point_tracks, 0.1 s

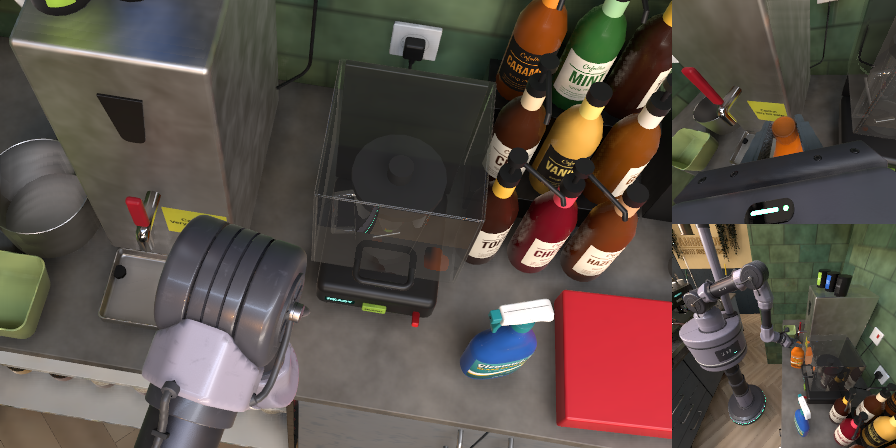R -147 47 1141, -23 -47 85, 97 -21 15, 38. Camera 1303, 4 -43 -90
0: (243.0, 303.0, 1.039)
1: (211.5, 260.3, 1.136)
2: (251.9, 251.6, 1.145)

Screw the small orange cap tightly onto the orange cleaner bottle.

0: (229.7, 305.1, 1.039)
1: (224.7, 256.6, 1.142)
2: (238.8, 255.8, 1.143)
